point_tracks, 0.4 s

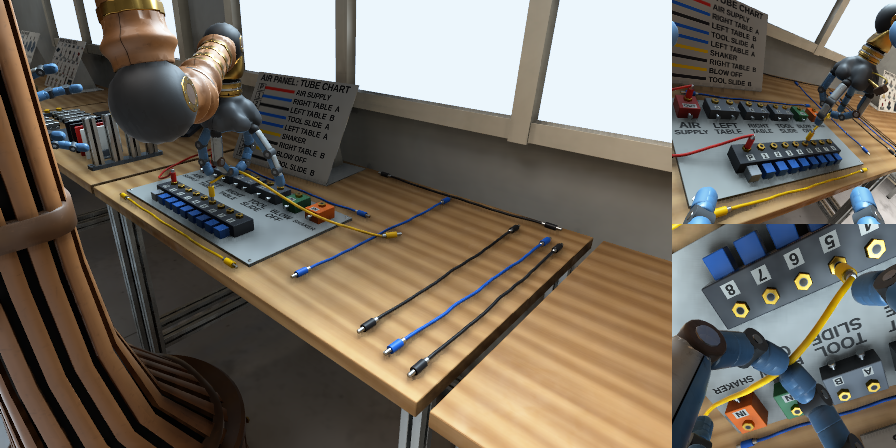R -230 -118 1101, 1 90 44, 41 -40 82, 0, tips 0 -9 165, 80 0 179, 0 9 165, -115 0 177. L -663 -279 1168, 98 -10 16, 4 -71 -70, 195, tips 0 110 179, 110 0 179, 0 -109 179, -109 0 179. Camera 505, 0 -90 -44
0: (230.4, 121.1, 1.048)
1: (233.3, 173.7, 1.093)
2: (238.3, 170.9, 1.109)
3: (0.000, -0.009, 0.165)
4: (0.080, 0.000, 0.179)
5: (0.000, 0.009, 0.165)
6: (-0.115, 0.000, 0.177)
10: (13.0, 113.1, 1.148)
11: (49.6, 69.0, 1.092)
12: (80.8, 145.9, 1.244)
13: (0.000, 0.110, 0.179)
14: (0.110, 0.000, 0.179)
15: (0.000, -0.109, 0.179)
16: (-0.109, 0.000, 0.179)

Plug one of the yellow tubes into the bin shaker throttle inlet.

0: (229.9, 121.6, 1.048)
1: (232.8, 174.2, 1.093)
2: (237.8, 171.4, 1.109)
3: (0.000, 0.000, 0.157)
5: (0.000, -0.004, 0.155)
10: (13.0, 113.0, 1.148)
11: (49.6, 69.0, 1.092)
12: (80.8, 145.9, 1.244)
15: (0.000, -0.110, 0.179)
16: (-0.110, 0.000, 0.179)
